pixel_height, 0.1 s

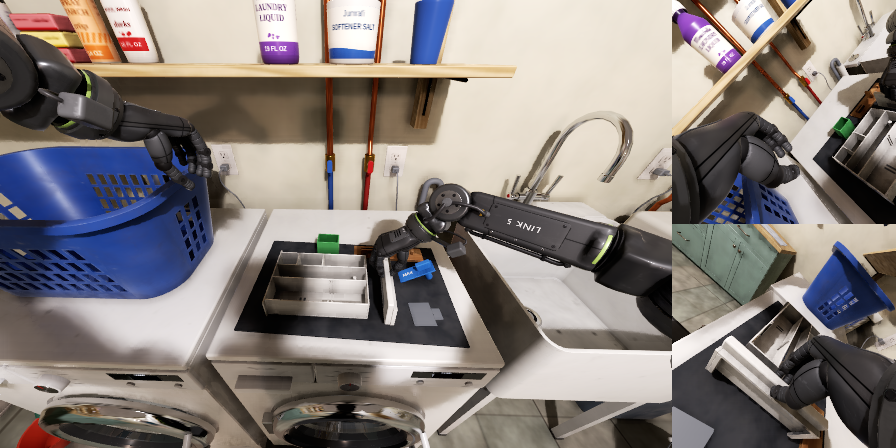R 115 389 344, 0 100 -1, -100 0 4, 8, tips 13 28 104, 17 48 106, 3 49 105, -11 48 102, -23 45 91. L -212 143 315, 7 98 18, -32 19 -93, 18, tips 13 -24 105, 18 -55 105, 4 -55 105, -10 -55 102, -23 -57 91. Base. Camera 480, 0 59 80, 100 0 0

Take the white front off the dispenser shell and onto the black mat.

R385275077500500500492t501517494i499490496m500498499r500497499l500501500 L195176337500500500501t501500500i501500500m500500500 B500500500
